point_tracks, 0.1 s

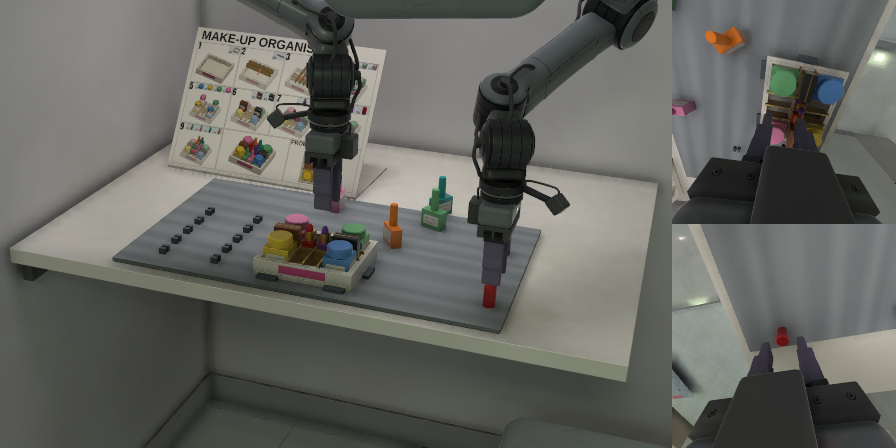R 244 72 1593, -3 91 40, 32 -38 87, 36. L -14 -43 1706, -3 92 40, -33 37 -87, 32. Base. Camera 767, 3 -92 -40
0: (500.3, 197.8, 1.545)
1: (489.8, 277.3, 1.569)
2: (496.6, 262.3, 1.617)
10: (328.1, 127.9, 1.658)
11: (321.0, 202.6, 1.684)
12: (331.5, 191.6, 1.729)
base: (0.000, 0.000, 0.000)

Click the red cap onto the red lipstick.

0: (499.5, 199.0, 1.546)
1: (489.0, 278.4, 1.570)
2: (495.8, 263.3, 1.619)
10: (330.9, 116.1, 1.695)
11: (324.2, 189.4, 1.721)
12: (333.9, 178.9, 1.766)
